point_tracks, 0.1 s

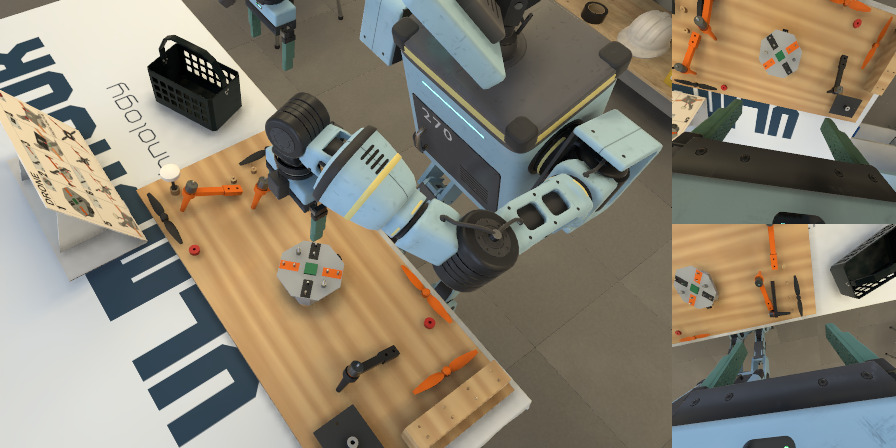R -133 -364 1162, -7 55 83, -59 -70 41, 110. L -68 -25 971, -7 55 83, 59 70 -41, 110. Base. Camera 1946, 7 -55 -83
0: (268.8, -5.7, 1.061)
1: (288.0, 64.4, 1.135)
2: (253.6, 28.3, 1.188)
10: (296.1, 163.9, 0.871)
11: (317.1, 235.0, 0.944)
12: (274.6, 183.0, 0.997)
base: (0.000, 0.000, 0.000)

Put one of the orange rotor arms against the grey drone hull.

0: (268.2, -5.8, 1.063)
1: (287.4, 64.2, 1.137)
2: (253.1, 28.2, 1.190)
10: (295.9, 163.9, 0.871)
11: (316.9, 235.0, 0.944)
12: (274.4, 183.0, 0.997)
